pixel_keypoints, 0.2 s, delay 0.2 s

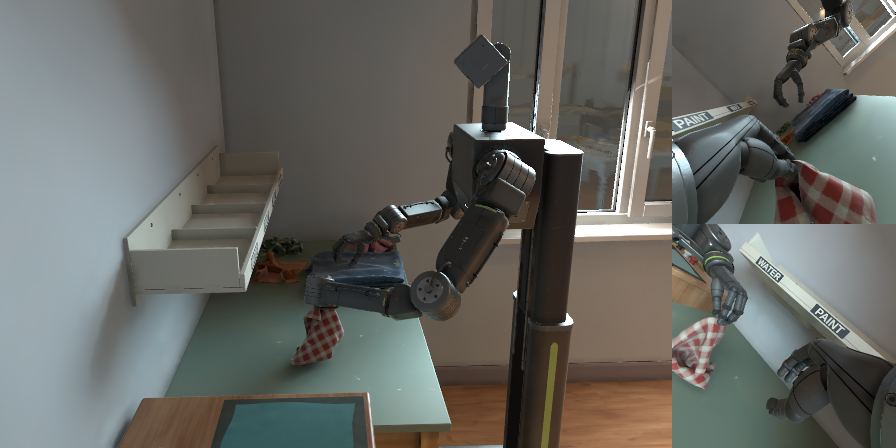R 26 117 1791, -41 90 11, -83 -33 -45, 30, tips 12 18 104, 18 61 105, 3 61 105, -10 61 102, -23 63 92. L -27 207 1627, 1 67 74, 2 74 -67, 0, tips 12 -32 106, 17 -45 106, 3 -42 106, -11 -39 102, -23 -40 92. Base. Camera 867, -2 -95 -31

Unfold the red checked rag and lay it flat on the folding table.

R524503500515561501500551499t500500500i500500500m500500500 L506591509505634508504625508t501481493i500510497m501506497r500500500l500500500 B500500500
